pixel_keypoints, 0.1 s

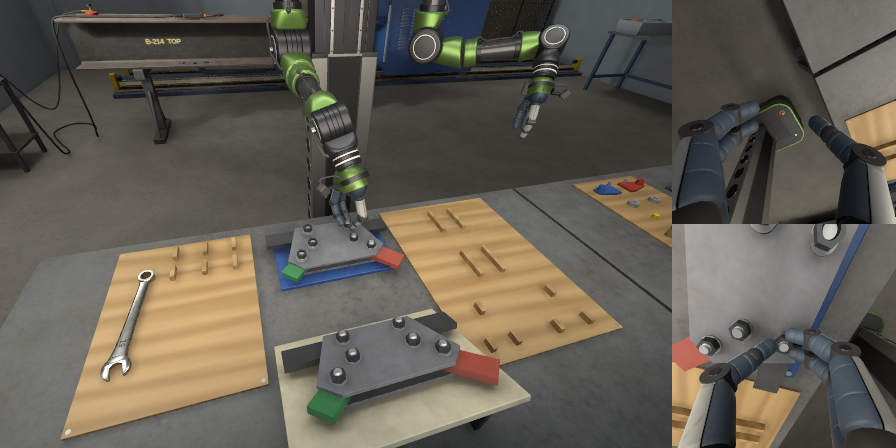R 29 -6 775, -4 78 62, -64 -49 59, 10, tips 0 -16 144, 12 10 145, -12 11 146. L 577 -294 982, -4 77 64, -30 60 -74, 55, tips 0 37 146, 12 -35 146, -12 -36 146. Base. Camera 537, 4 -77 -63

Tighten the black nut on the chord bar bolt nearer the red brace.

R514427497518496498504488493t500497500i500502500m500503500 L701298500685366496682350504i500500500m500500500 B500500500
